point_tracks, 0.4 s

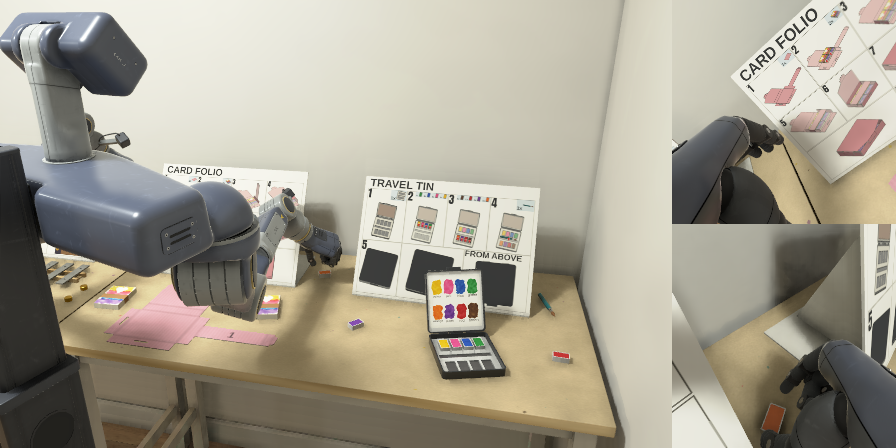R -31 98 1496, -3 70 72, 99 -5 9, 25, tips 15 19 124, 15 75 125, 7 43 74, -10 41 66, -21 39 59. L -519 -65 1407, 2 93 37, -30 36 -89, 96, tips 15 12 123, 21 -106 124, 4 -106 125, -13 -107 122, -28 -104 102. Base. Camera 695, -2 -93 -37
0: (323.9, 228.7, 1.410)
1: (314.6, 260.7, 1.494)
2: (331.5, 259.7, 1.498)
3: (0.015, 0.019, 0.124)
4: (0.015, 0.075, 0.125)
5: (0.007, 0.043, 0.074)
6: (-0.010, 0.041, 0.066)
7: (-0.021, 0.039, 0.059)
10: (117.5, 149.1, 1.362)
11: (110.0, 204.2, 1.355)
12: (139.3, 189.4, 1.458)
13: (0.015, 0.012, 0.123)
14: (0.021, -0.106, 0.124)
15: (0.004, -0.106, 0.125)
16: (-0.013, -0.107, 0.122)
17: (-0.028, -0.104, 0.102)
base: (0.000, 0.000, 0.000)

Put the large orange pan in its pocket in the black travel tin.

0: (324.8, 232.4, 1.410)
1: (314.5, 264.2, 1.494)
2: (333.0, 263.1, 1.499)
3: (0.015, 0.016, 0.124)
4: (0.015, 0.078, 0.125)
7: (-0.022, 0.039, 0.059)
10: (117.5, 149.1, 1.362)
11: (109.9, 204.2, 1.355)
12: (139.3, 189.4, 1.458)
